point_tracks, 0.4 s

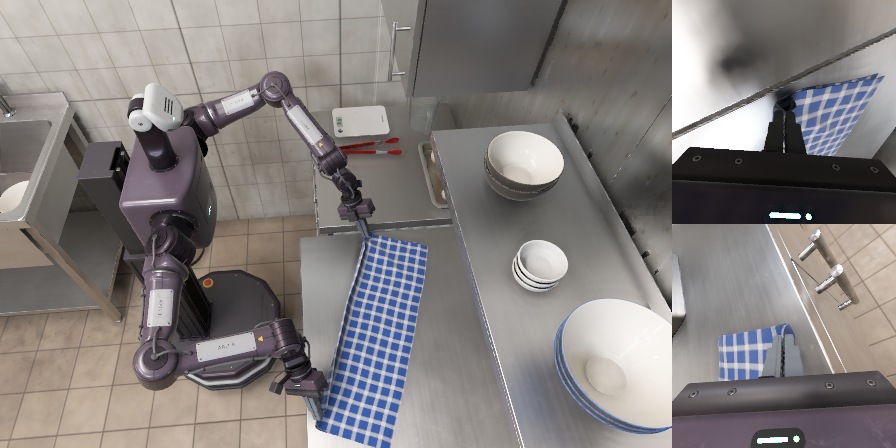R -49 502 1232, 34 92 20, -79 16 59, 2. L 99 30 1571, 35 81 47, 86 -8 -49, 2. Camera 2172, -2 -59 -81
0: (300.5, 374.2, 1.208)
1: (319.7, 413.5, 1.225)
2: (313.3, 412.9, 1.238)
10: (352.7, 202.2, 1.514)
11: (367.4, 231.5, 1.566)
12: (361.6, 232.0, 1.577)

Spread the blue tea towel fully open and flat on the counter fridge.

0: (299.6, 374.4, 1.208)
1: (318.9, 413.4, 1.225)
2: (313.0, 412.9, 1.237)
10: (351.5, 202.3, 1.515)
11: (366.6, 231.5, 1.565)
12: (361.3, 232.0, 1.576)
